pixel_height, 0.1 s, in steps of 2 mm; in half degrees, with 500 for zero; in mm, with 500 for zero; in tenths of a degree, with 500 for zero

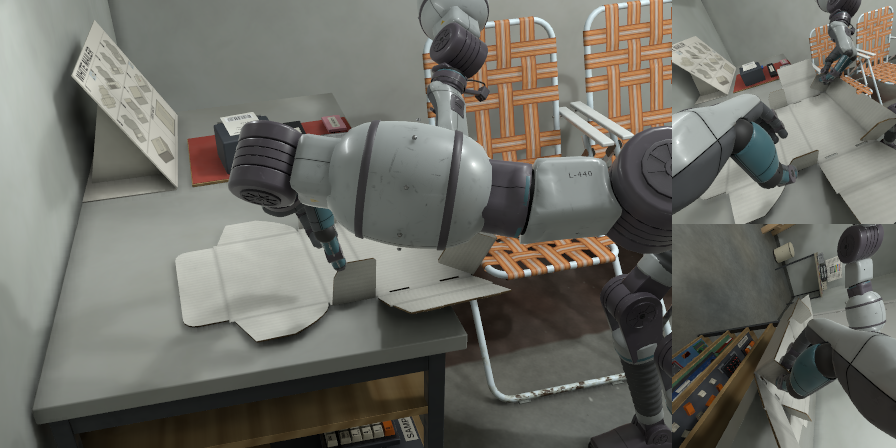R 114 600 1187, -61 77 -15, 24 0 -97, 0, tips 21 46 153, 29 65 155, 6 65 154. L -42 562 901, 31 95 9, 25 1 -97, 54, tips 22 -21 153, 29 -95 154, 6 -95 154. Base. Camera 1470, -3 50 86, 100 6 0

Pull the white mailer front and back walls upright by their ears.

R417175435500500500500t505534484i499477488m501490494 L333260442499500498499t500500500i500500500m500500500 B500500500
